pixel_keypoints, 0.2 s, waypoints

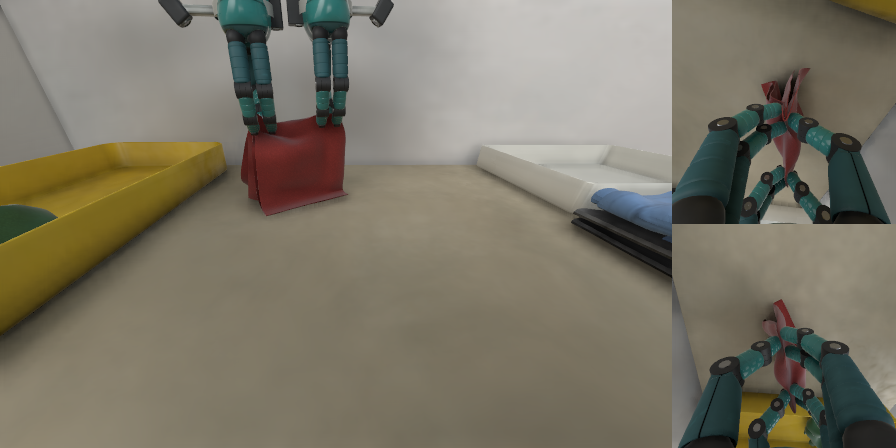R -11 -159 347, 2 87 48, 18 47 -86, 0, tips 0 -11 146, 12 4 146, -12 7 146. L -102 -140 329, 2 87 48, -21 -47 86, 1, tips 0 12 144, 12 -10 145, -12 -3 146. Base. Head 0 29. Camera 156, 0 -88 -48

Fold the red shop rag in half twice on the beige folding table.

R489174492t500513494i500491496m500492497 L407176489426347485425348496t500480489i500512495m500517492 E500500
